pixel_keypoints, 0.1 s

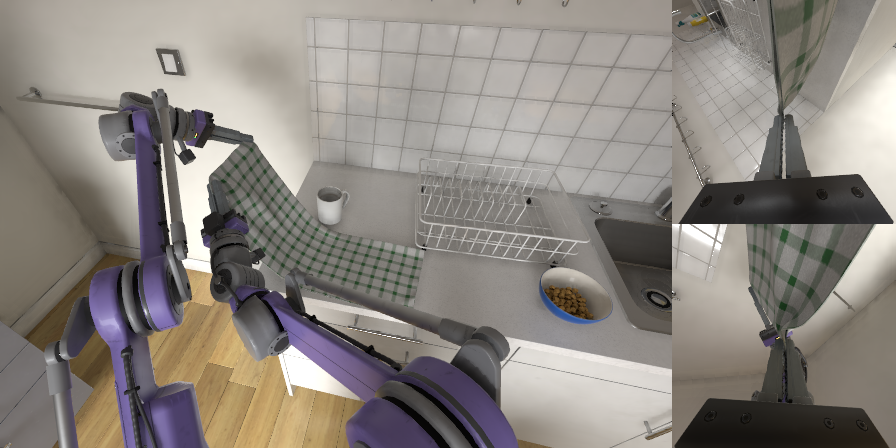R -258 -77 689, -37 -77 53, -84 52 16, 3. L -224 -210 816, 73 4 68, -61 46 64, 3. Camera 707, 0 -72 -69

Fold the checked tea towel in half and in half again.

R388503482382437492375444490 L361357501409376498413365491
